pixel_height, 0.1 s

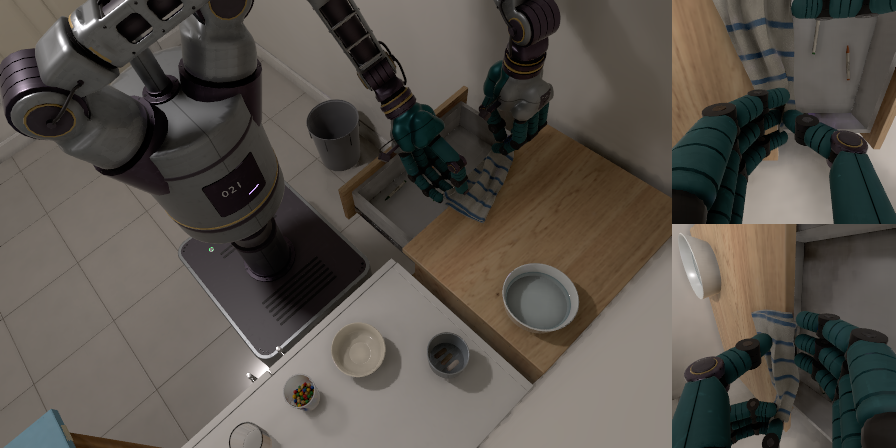R 142 1044 686, 49 70 -53, -45 72 53, 34, tips 0 -33 232, 37 30 234, 0 30 234, -37 30 234. L 289 1008 799, 0 100 0, -65 0 76, 0, tips 0 13 230, 37 -4 232, 0 -15 236, -37 -5 232. Camera 1220, -13 86 49, 99 15 0

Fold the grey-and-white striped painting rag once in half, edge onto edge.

R451184176500500500488t500507500i500493500m500493500r500493500 L505138200500500500500t500491496i500500500m500511496r500499500
